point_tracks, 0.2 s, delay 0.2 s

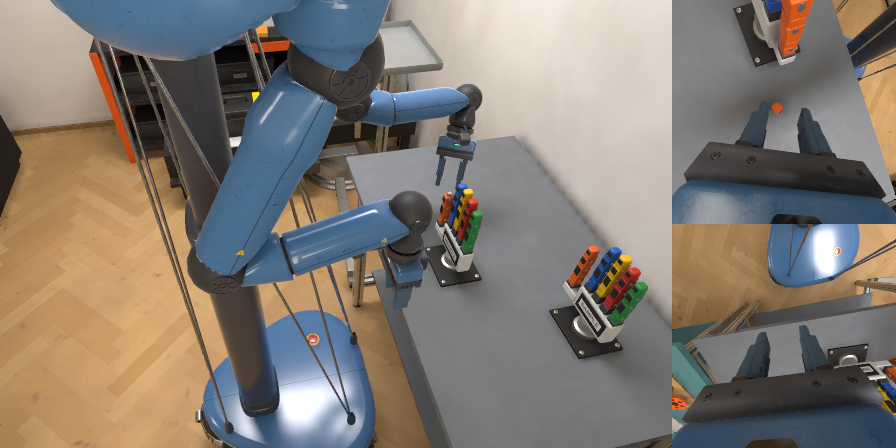R 121 137 957, -1 70 72, -21 -70 68, 43. L 304 -112 1296, -14 94 32, -95 -22 21, 42. Base. Camera 1770, 1 -70 -72
0: (402.1, 252.3, 0.870)
1: (400.2, 304.1, 0.935)
2: (391.0, 279.1, 0.978)
10: (457.1, 137.9, 1.258)
11: (435.8, 179.5, 1.303)
12: (458.6, 184.1, 1.290)
base: (0.000, 0.000, 0.000)

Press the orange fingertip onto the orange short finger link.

0: (401.8, 252.2, 0.870)
1: (399.9, 304.0, 0.935)
2: (390.6, 279.0, 0.978)
10: (461.8, 152.8, 1.245)
11: (437.4, 186.4, 1.326)
12: (455.7, 197.3, 1.296)
